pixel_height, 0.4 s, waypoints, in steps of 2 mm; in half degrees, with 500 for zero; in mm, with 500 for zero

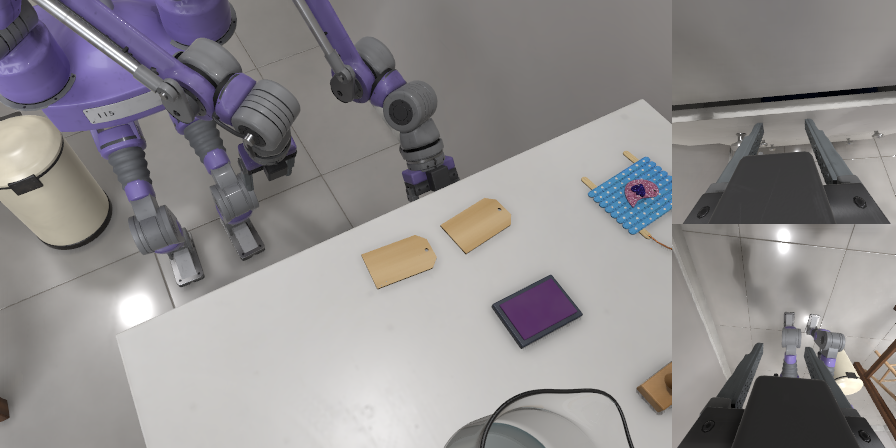R -144 726 541, -15 95 29, -90 -1 -44, 60. L 168 796 455, 29 75 -59, -90 0 -44, 60. Camera 1435, -3 85 52, 100 4 0

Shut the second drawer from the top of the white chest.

R267176354499500499500 L453245319500500500500
